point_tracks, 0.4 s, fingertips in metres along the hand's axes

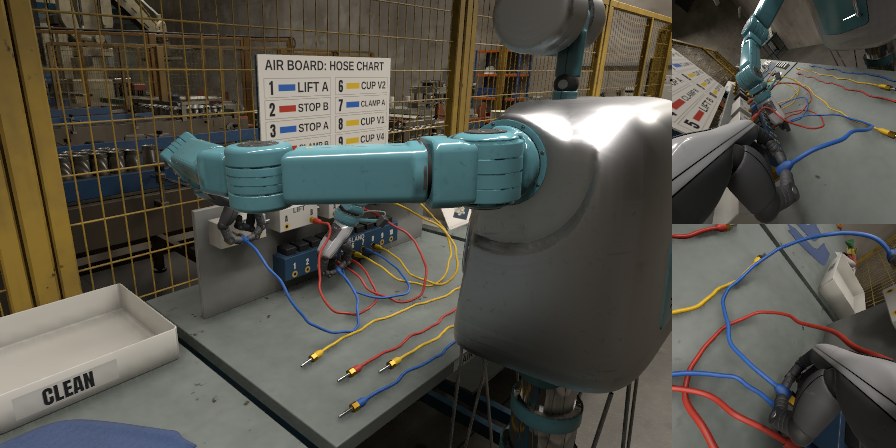R 4 123 1210, 13 79 60, -81 44 -39, 1, tips 18 35 106, 19 58 107, 7 44 63. L -192 43 992, -1 95 32, -72 21 -66, 1, tips 18 -35 106, 20 -58 107, 6 -45 63. Base. Camera 541, 0 -95 -30
0: (329.7, 234.9, 1.138)
1: (339.7, 269.5, 1.214)
2: (333.1, 273.4, 1.206)
3 thumb: (0.018, 0.035, 0.106)
4 index: (0.019, 0.058, 0.107)
5 middle: (0.007, 0.044, 0.063)
10: (239.9, 187.5, 0.954)
11: (238.5, 244.8, 0.985)
12: (247.0, 242.4, 0.999)
13 thumb: (0.018, -0.035, 0.106)
14 index: (0.020, -0.058, 0.107)
15 middle: (0.006, -0.045, 0.063)
base: (0.000, 0.000, 0.000)

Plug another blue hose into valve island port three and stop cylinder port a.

0: (325.7, 244.7, 1.150)
1: (335.4, 278.3, 1.226)
2: (329.1, 282.1, 1.218)
3 thumb: (0.020, 0.054, 0.095)
4 index: (0.022, 0.041, 0.097)
10: (240.1, 200.0, 0.962)
11: (238.8, 256.4, 0.993)
12: (246.9, 254.0, 1.007)
13 thumb: (0.020, -0.052, 0.096)
14 index: (0.021, -0.042, 0.097)
